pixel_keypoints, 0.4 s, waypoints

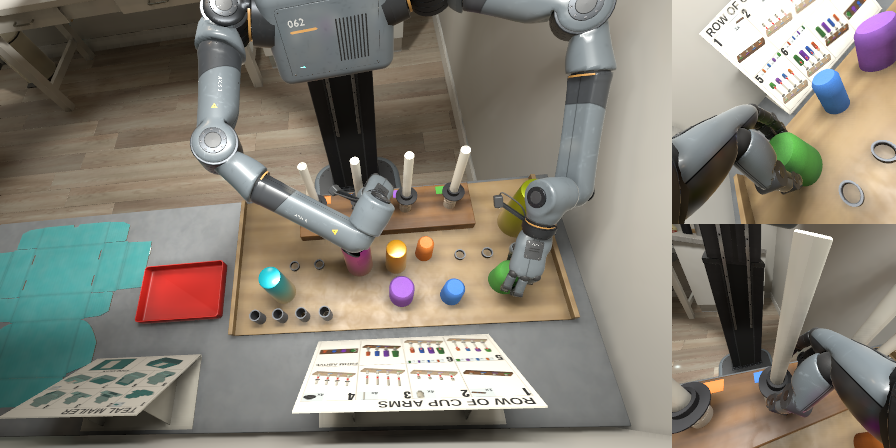R 72 -70 935, -25 22 94, 57 -76 33, 31, tips 17 14 124, 26 79 125, 6 44 75, -13 41 66. L 417 118 856, 15 44 88, 26 -88 40, 56, tips 16 -10 124, 27 -83 125, 6 -82 124, -13 -40 63. Base. Camera 948, -14 -43 -89

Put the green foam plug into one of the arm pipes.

R544435493522468495531449493t500500500i500500500m500499500r500500499 L689543493674553491672589498t503469494i499518498m500518496r500500496 B500500500
